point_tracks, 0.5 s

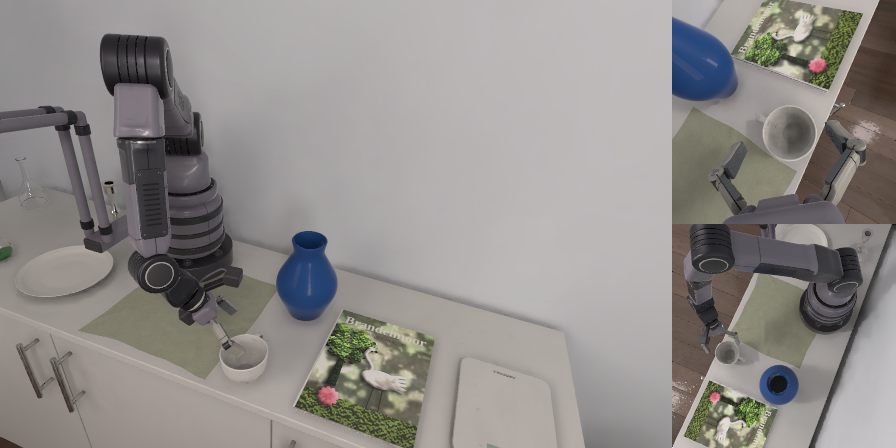R -173 191 736, 49 63 61, 33 51 -79, 92. Camera 664, 8 -86 -51
0: (189.8, 295.6, 0.662)
1: (232.9, 309.5, 0.780)
2: (242.3, 355.0, 0.691)

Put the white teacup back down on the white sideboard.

0: (189.4, 294.0, 0.660)
1: (232.7, 307.8, 0.778)
2: (242.3, 353.4, 0.689)
